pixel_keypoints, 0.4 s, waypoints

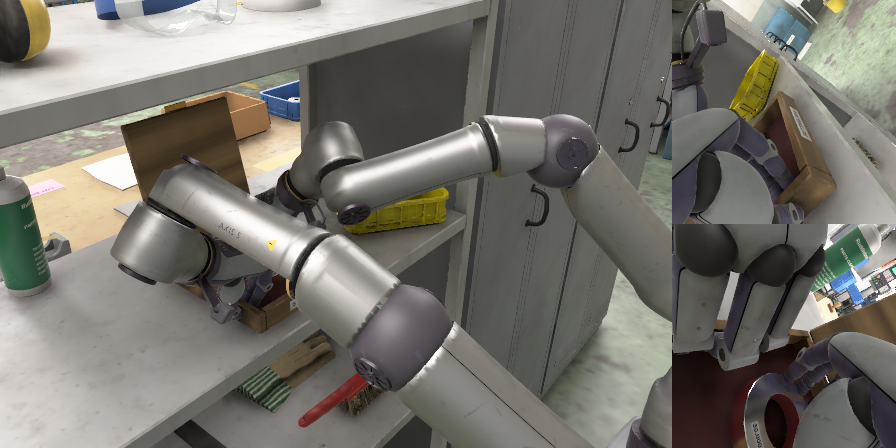R -123 65 996, -1 71 71, -100 -5 4, 77, tips 16 8 137, 27 100 138, 6 103 138, -16 96 134. L -133 118 892, -12 67 73, -65 50 -57, 7, tips 16 -40 137, 23 -63 138, 5 -64 138, -13 -65 133. Camera 1554, 0 -88 -47

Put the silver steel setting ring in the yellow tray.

R435434507466520506415516506t504543491i498473498m500483498r500500500 L408542500402627502412616498t502482494i499508497m500509496r500502499
